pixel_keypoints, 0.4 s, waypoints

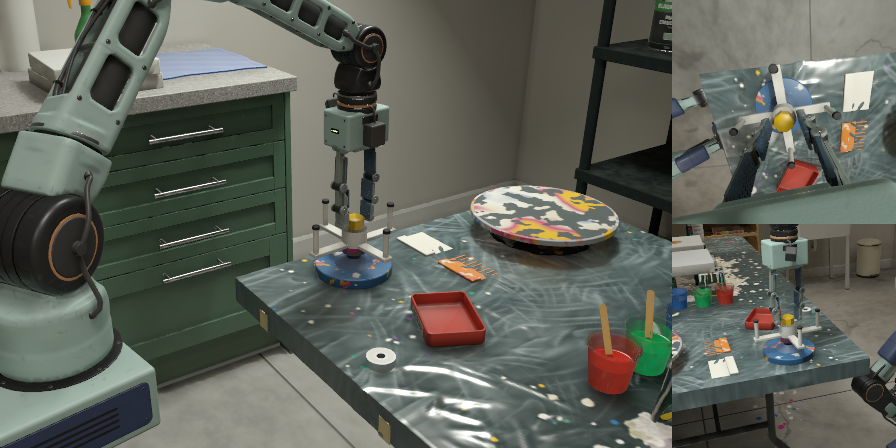R 32 -20 1232, -1 92 40, 73 -27 63, 46. Camera 592, 1 -91 -40

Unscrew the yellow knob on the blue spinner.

R519380500499479520537481481
